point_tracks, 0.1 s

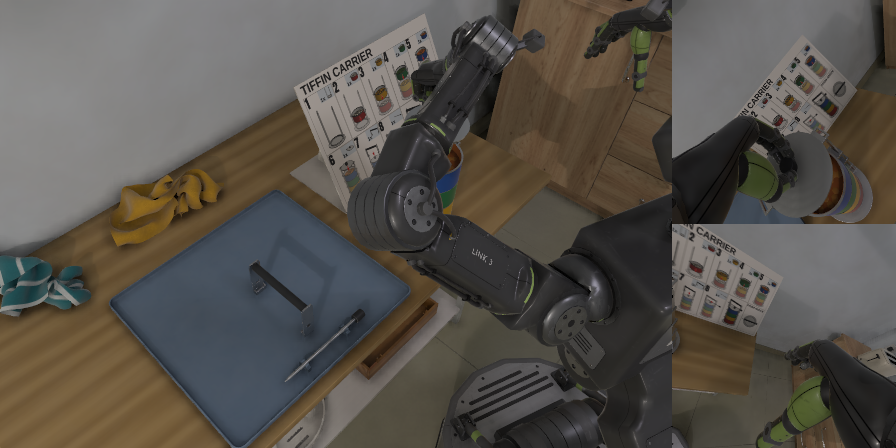R 499 -280 977, 1 67 75, -40 -68 61, 96, tips 15 -12 123, 21 106 124, 4 106 125, -13 107 122, -28 104 102. L 185 -196 971, 1 65 76, 39 70 -60, 14, tips 15 -33 124, 24 -61 125, 5 -62 125, -10 -43 56, -22 -41 51. Base. Camera 900, -1 -67 -75
0: (640.5, 1.9, 0.887)
1: (637.4, 83.7, 0.941)
2: (590.9, 51.0, 1.012)
3: (0.015, -0.012, 0.123)
4: (0.021, 0.106, 0.124)
5: (0.004, 0.106, 0.125)
6: (-0.013, 0.107, 0.122)
7: (-0.028, 0.104, 0.102)
10: (448.6, 53.0, 0.880)
11: (443.5, 118.3, 0.961)
12: (433.9, 107.4, 0.982)
13: (0.015, -0.033, 0.124)
14: (0.024, -0.061, 0.125)
15: (0.005, -0.062, 0.125)
16: (-0.010, -0.043, 0.056)
17: (-0.022, -0.041, 0.051)
base: (0.000, 0.000, 0.000)

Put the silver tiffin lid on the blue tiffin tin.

0: (640.7, 1.9, 0.887)
1: (637.6, 83.7, 0.941)
2: (591.1, 51.0, 1.012)
10: (448.6, 54.5, 0.882)
11: (441.6, 117.3, 0.968)
12: (435.9, 110.8, 0.980)
13: (0.017, -0.056, 0.115)
14: (0.022, -0.049, 0.121)
15: (0.005, -0.049, 0.119)
17: (-0.021, -0.041, 0.051)
